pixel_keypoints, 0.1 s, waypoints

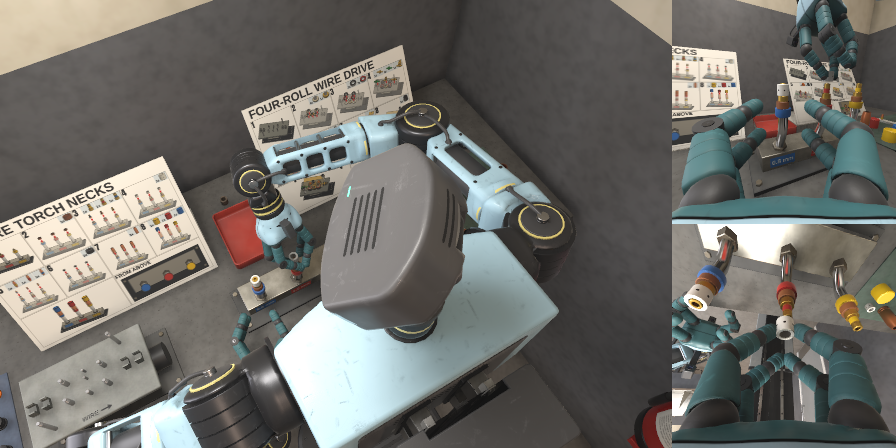R -77 72 989, 32 73 61, 74 -59 32, 13, tips 19 -13 131, 19 16 131, -19 6 130, -19 -6 130. L -153 192 1001, -11 -95 30, 99 -11 4, 42, tips 19 29 131, 19 -30 132, -19 -29 131, -19 29 131. Base. Camera 1079, -2 -50 -86

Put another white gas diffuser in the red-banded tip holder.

R437485503456556504464547500t500509497i500484494m500489494r500511494 L428733500438638500410643500t500500500i500500500m500500500r500500500 B500500500
